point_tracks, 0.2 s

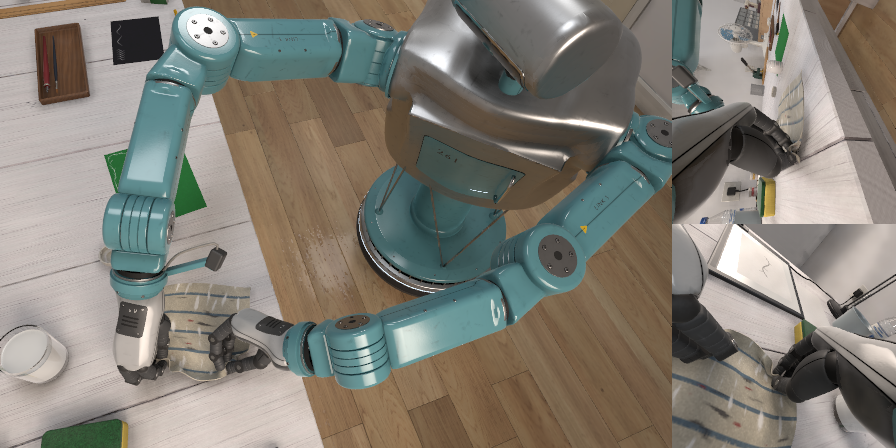R -251 189 642, -7 51 86, -22 83 -51, 0, tips 16 43 122, 21 56 124, 4 56 124. L -151 200 644, -57 67 48, 70 70 -15, 0, tips 16 -43 122, 21 -57 124, 4 -54 124. Camera 1430, 7 -51 -86
0: (132.3, 330.3, 0.539)
1: (161.7, 348.9, 0.647)
2: (155.8, 362.7, 0.637)
3: (0.016, 0.043, 0.122)
4: (0.021, 0.056, 0.124)
5: (0.004, 0.056, 0.124)
10: (271.2, 314.4, 0.587)
11: (234.0, 368.0, 0.642)
12: (224.7, 357.6, 0.645)
13: (0.016, -0.043, 0.122)
14: (0.021, -0.057, 0.124)
15: (0.004, -0.054, 0.124)

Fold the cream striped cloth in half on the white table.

0: (130.3, 326.4, 0.535)
1: (160.1, 345.7, 0.643)
2: (154.4, 359.6, 0.633)
3: (0.016, 0.048, 0.120)
4: (0.021, 0.051, 0.123)
5: (0.004, 0.054, 0.124)
10: (271.6, 310.6, 0.585)
11: (233.6, 365.0, 0.639)
12: (224.2, 354.2, 0.643)
13: (0.016, -0.047, 0.121)
14: (0.020, -0.053, 0.123)
15: (0.005, -0.054, 0.123)
